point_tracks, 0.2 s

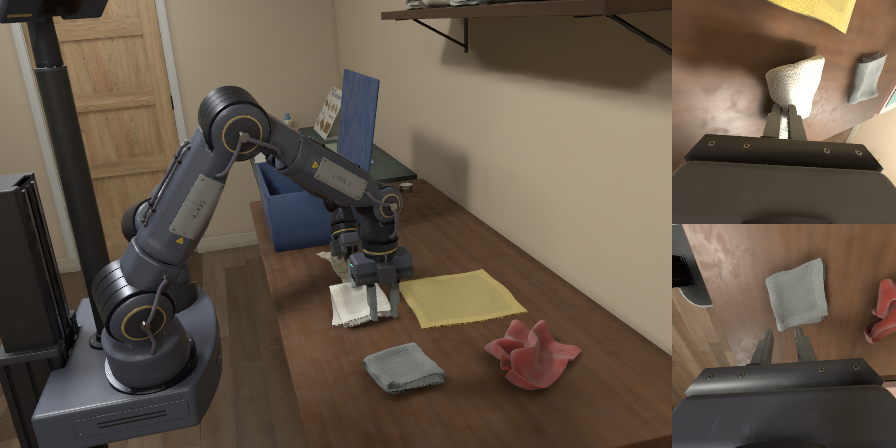R 93 169 1150, 8 94 33, 97 -14 17, 30. L 48 149 1506, 18 96 -20, 14 -23 -96, 10. Base. Camera 711, -8 -94 -33
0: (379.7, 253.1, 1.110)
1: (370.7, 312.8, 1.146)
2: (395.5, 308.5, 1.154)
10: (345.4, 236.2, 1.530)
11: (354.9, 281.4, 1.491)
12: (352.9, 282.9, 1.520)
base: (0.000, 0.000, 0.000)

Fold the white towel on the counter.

0: (379.7, 253.2, 1.110)
1: (370.8, 312.9, 1.146)
2: (395.6, 308.5, 1.154)
10: (343.8, 239.1, 1.557)
11: (353.5, 283.1, 1.515)
12: (352.0, 284.9, 1.539)
